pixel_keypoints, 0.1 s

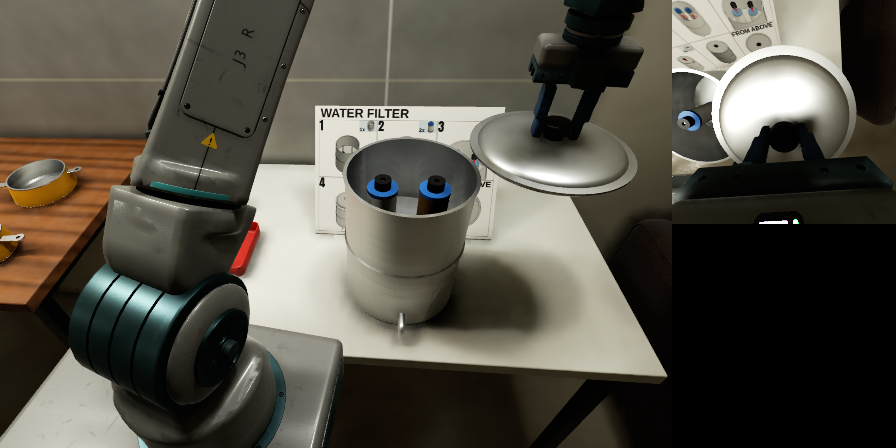R 315 -137 566, 3 73 68, 98 12 -18, 39. Base. Camera 679, -4 -73 -68

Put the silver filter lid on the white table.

R790230487731360488770364490 B500500500
